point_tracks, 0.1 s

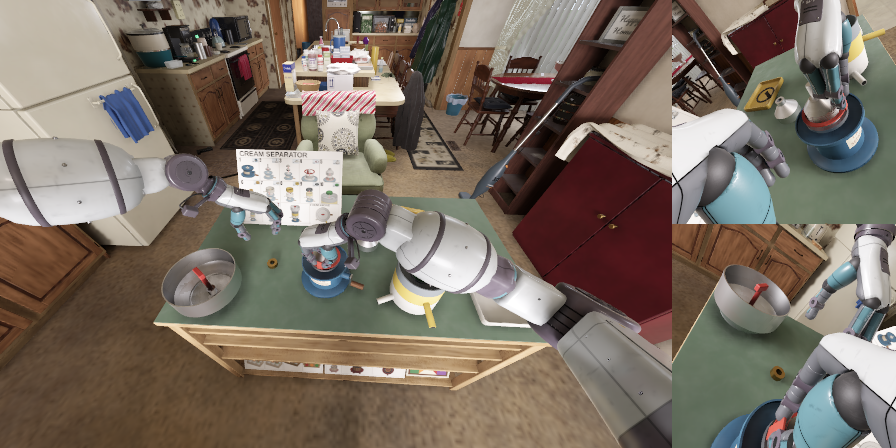R -49 107 645, -1 64 76, -93 -30 23, 3, tips 22 40 153, 24 72 155, 9 56 78. L -228 23 678, 0 71 71, -92 27 -27, 60, tips 21 -18 153, 30 -98 154, 6 -98 155. Base. Head 0 45. Camera 1458, 0 -71 -71
0: (315.7, 235.1, 0.553)
1: (321.6, 261.6, 0.642)
2: (314.3, 258.9, 0.648)
3: (0.022, 0.040, 0.153)
4: (0.024, 0.072, 0.155)
5: (0.009, 0.056, 0.078)
10: (249.1, 199.6, 0.594)
11: (246.2, 234.3, 0.668)
12: (273.1, 227.0, 0.689)
13: (0.021, -0.018, 0.153)
14: (0.030, -0.098, 0.154)
15: (0.006, -0.098, 0.155)
base: (0.000, 0.000, 0.000)
head: (0.002, 0.784)

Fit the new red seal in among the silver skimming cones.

0: (315.3, 236.1, 0.554)
1: (320.7, 262.2, 0.644)
2: (314.4, 259.9, 0.648)
3: (0.022, 0.048, 0.151)
4: (0.025, 0.064, 0.152)
15: (0.006, -0.099, 0.155)
